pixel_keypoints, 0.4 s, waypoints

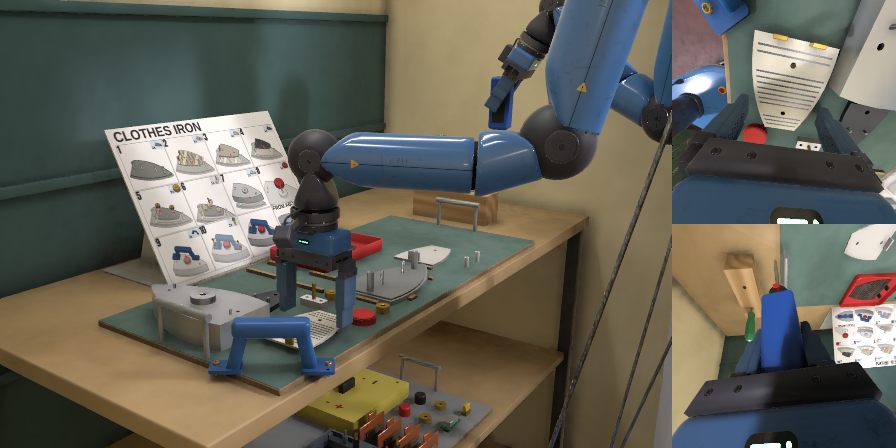R 339 -256 1512, -46 77 44, -44 23 -87, 46. L -30 124 1040, -1 97 26, -80 -16 57, 94. Base. Camera 427, 1 -97 -26

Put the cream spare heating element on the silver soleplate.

R690243500662316497655319502 L477518500458627489498645511 B500500500
